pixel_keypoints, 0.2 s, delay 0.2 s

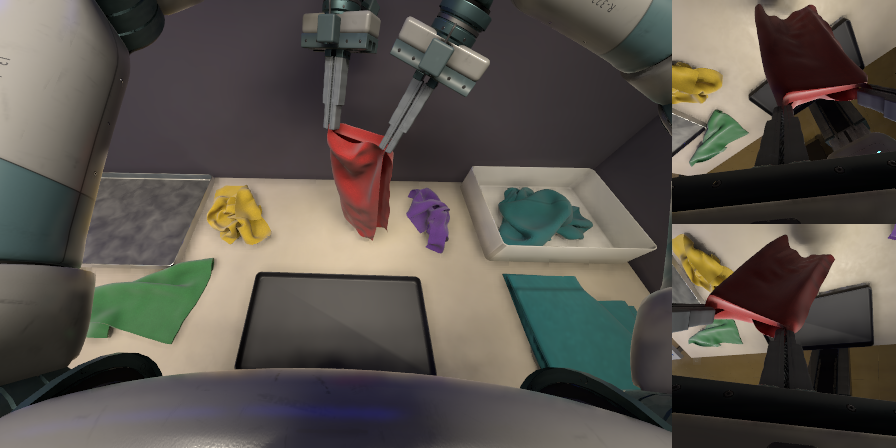R 97 -148 442, -38 67 64, 83 55 -9, 2. L -8 -202 480, -10 87 48, 85 32 -41, 2. Base. Camera 680, 0 -56 -83

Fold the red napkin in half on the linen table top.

R609288457558383484565392479 L526237507519347511509341526 B500500500
